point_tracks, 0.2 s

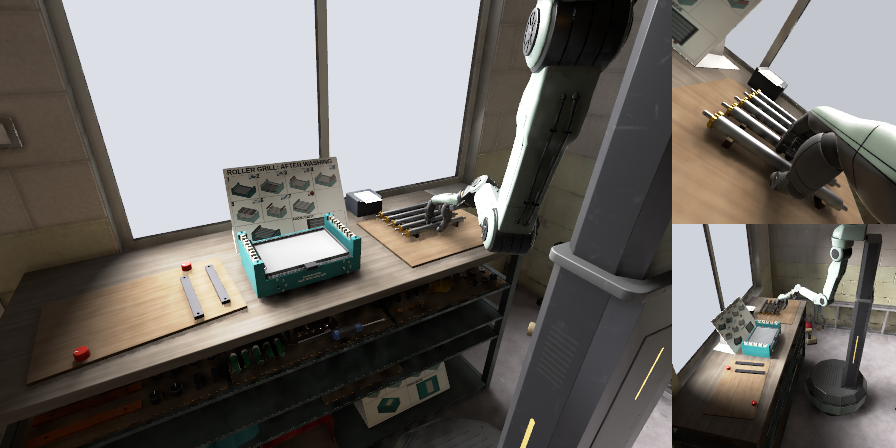R 376 0 1332, -10 78 62, -44 -59 67, 31, tips 19 31 149, 31 81 150, 8 81 150, -13 48 80. Base. Camera 633, -1 -90 -44
0: (444.0, 196.9, 1.257)
1: (439.0, 227.1, 1.315)
2: (430.6, 219.2, 1.349)
3: (0.019, 0.031, 0.149)
4: (0.031, 0.081, 0.150)
5: (0.008, 0.081, 0.150)
6: (-0.013, 0.048, 0.080)
base: (0.000, 0.000, 0.000)

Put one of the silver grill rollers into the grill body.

0: (443.3, 198.3, 1.261)
1: (438.4, 228.4, 1.319)
2: (430.0, 220.4, 1.353)
3: (0.019, 0.032, 0.149)
6: (-0.013, 0.049, 0.080)
